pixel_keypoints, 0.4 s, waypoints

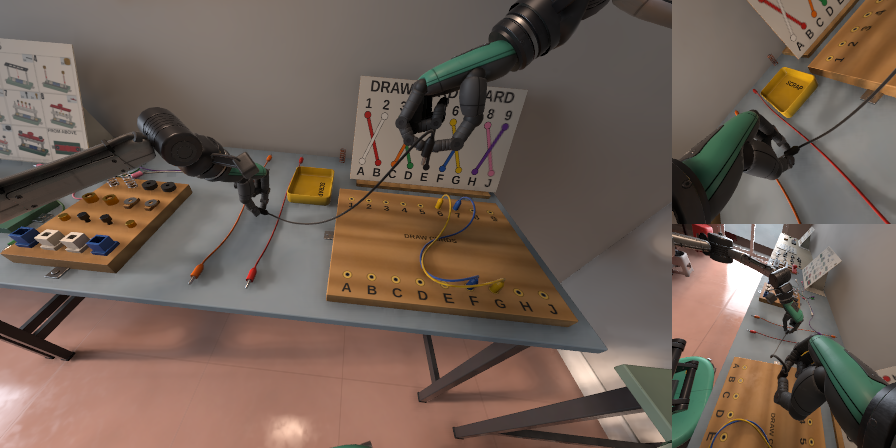R 125 -100 316, -16 88 44, -94 -27 21, 2, tips 17 34 107, 18 56 109, 7 45 62, -10 43 56, -22 41 51. L -170 -37 498, -3 72 70, -39 63 -67, 1, tips 15 -35 124, 16 -57 126, 7 -44 64, -10 -41 57, -22 -40 52. Base. Camera 1163, 6 -72 -69

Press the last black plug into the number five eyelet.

R620239501593396502580393499t500507496i503488492m500499501r500499500l500500500 L412359388438449409443442398t502487496i502511496m500499499r500498499l500499499 B500500500
